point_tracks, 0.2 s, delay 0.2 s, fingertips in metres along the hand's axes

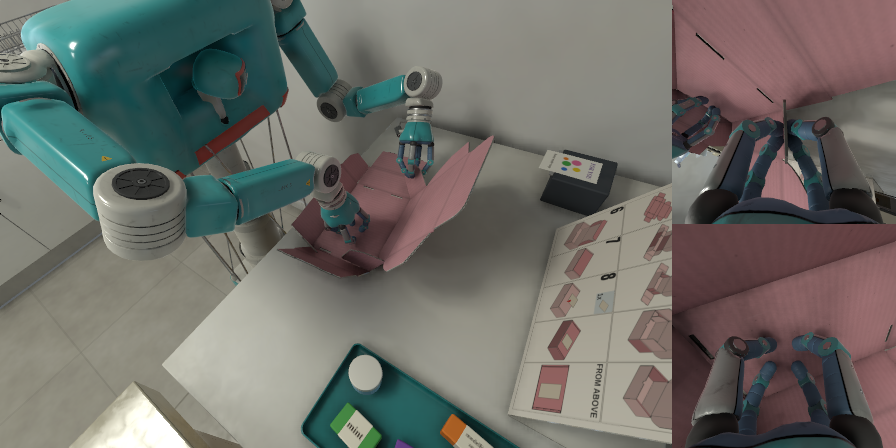R 38 14 752, 34 52 78, 94 -20 -28, 28, tips 0 -20 122, 21 0 123, 0 21 123, -22 0 123. L 194 -125 803, -5 97 25, 41 -20 89, 5, tips 0 11 121, 7 0 120, 0 -8 120, -11 0 121. Base. Camera 605, -11 -64 -76
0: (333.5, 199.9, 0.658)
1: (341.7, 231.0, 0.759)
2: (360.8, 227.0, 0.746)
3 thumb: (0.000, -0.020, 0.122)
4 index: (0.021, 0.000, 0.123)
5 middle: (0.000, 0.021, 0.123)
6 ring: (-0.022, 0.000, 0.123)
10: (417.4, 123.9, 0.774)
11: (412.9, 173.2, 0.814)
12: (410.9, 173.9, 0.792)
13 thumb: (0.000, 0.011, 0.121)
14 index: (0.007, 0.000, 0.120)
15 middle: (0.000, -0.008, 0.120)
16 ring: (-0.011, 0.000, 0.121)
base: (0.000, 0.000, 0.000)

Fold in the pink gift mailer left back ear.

0: (333.1, 203.4, 0.666)
1: (338.0, 234.4, 0.769)
2: (363.7, 229.1, 0.751)
3 thumb: (0.000, -0.037, 0.128)
10: (408.4, 123.5, 0.768)
11: (407.8, 172.6, 0.812)
12: (406.6, 173.8, 0.794)
13 thumb: (0.000, 0.007, 0.120)
14 index: (0.001, 0.000, 0.117)
15 middle: (0.000, -0.003, 0.117)
16 ring: (-0.005, 0.000, 0.118)
